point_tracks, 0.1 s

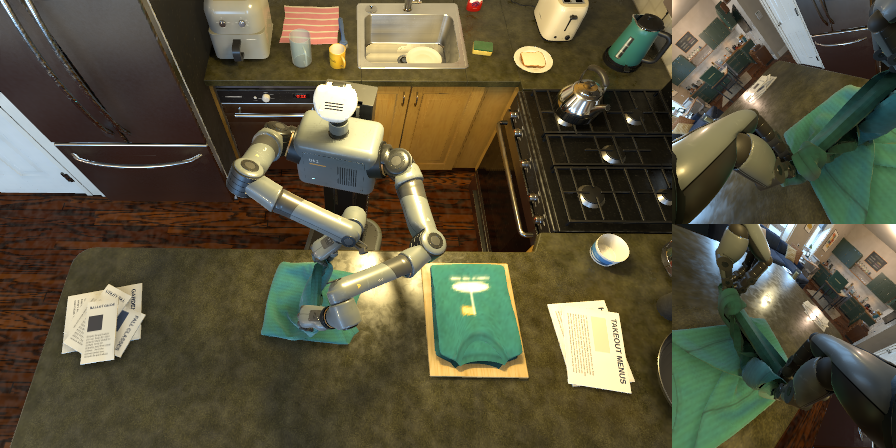R -36 127 1375, 0 45 89, -92 35 -17, 0, tips 15 35 124, 24 49 124, 6 49 126, -14 43 57. L -72 304 1282, 1 46 89, 99 15 -9, 1, tips 16 -32 124, 24 -49 124, 6 -50 126, -13 -48 121. Base. Camera 1459, -1 -46 -89
0: (323.4, 246.4, 1.268)
1: (327.2, 259.5, 1.377)
2: (321.8, 261.6, 1.374)
3: (0.015, 0.035, 0.124)
4: (0.024, 0.049, 0.124)
5: (0.006, 0.049, 0.126)
6: (-0.014, 0.043, 0.057)
10: (309.9, 308.7, 1.176)
11: (315.4, 319.6, 1.281)
12: (309.0, 318.5, 1.283)
13: (0.016, -0.032, 0.124)
14: (0.024, -0.049, 0.124)
15: (0.006, -0.050, 0.126)
16: (-0.013, -0.048, 0.121)
base: (0.000, 0.000, 0.000)

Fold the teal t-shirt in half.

0: (326.3, 248.8, 1.282)
1: (329.9, 261.6, 1.391)
2: (324.6, 263.7, 1.387)
3: (0.023, 0.079, 0.101)
4: (0.022, 0.027, 0.113)
5: (0.006, 0.028, 0.112)
6: (-0.013, 0.043, 0.057)
10: (313.3, 310.5, 1.190)
11: (318.5, 321.1, 1.295)
12: (312.4, 320.0, 1.297)
13: (0.023, -0.075, 0.102)
14: (0.022, -0.025, 0.111)
15: (0.006, -0.036, 0.117)
16: (-0.013, -0.047, 0.121)
